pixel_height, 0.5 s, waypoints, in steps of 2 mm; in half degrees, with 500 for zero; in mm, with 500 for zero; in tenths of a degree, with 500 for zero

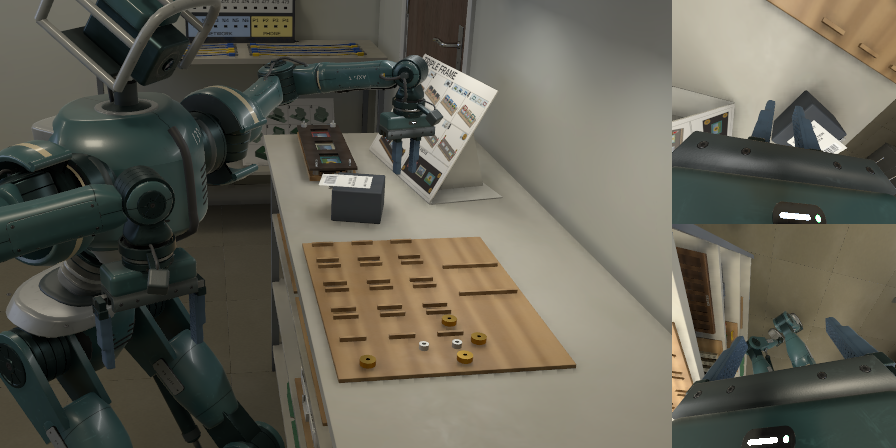R -222 573 933, 0 100 0, -84 0 -55, 110. L 164 584 1700, 0 100 0, -93 0 -37, 26. Base. Camera 1513, 1 39 92, 100 -3 0

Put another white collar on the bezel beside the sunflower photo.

R153344470 L422199464500474500500 B500500500
